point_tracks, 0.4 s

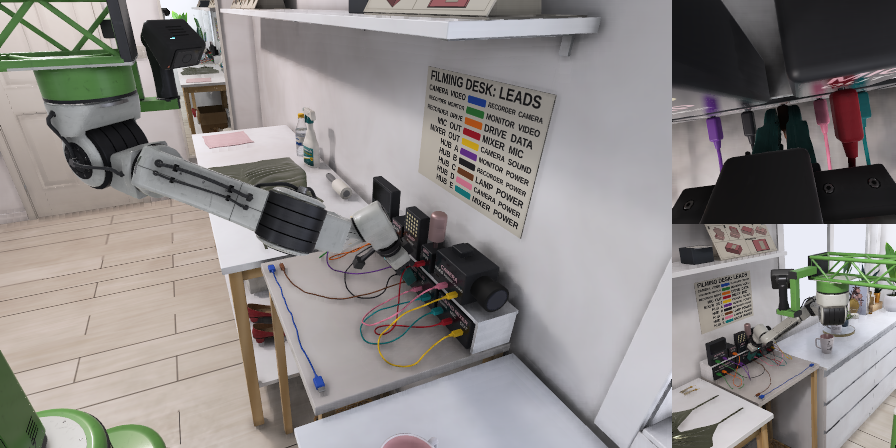R 193 142 1070, 47 67 57, 36 45 -82, 11. Base. Camera 1492, -1 -88 -48
0: (389.5, 247.7, 1.002)
1: (404.3, 273.0, 1.083)
2: (410.1, 279.5, 1.058)
base: (0.000, 0.000, 0.000)

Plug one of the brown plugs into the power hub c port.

0: (388.9, 247.9, 1.001)
1: (402.6, 271.5, 1.088)
2: (411.4, 281.3, 1.050)
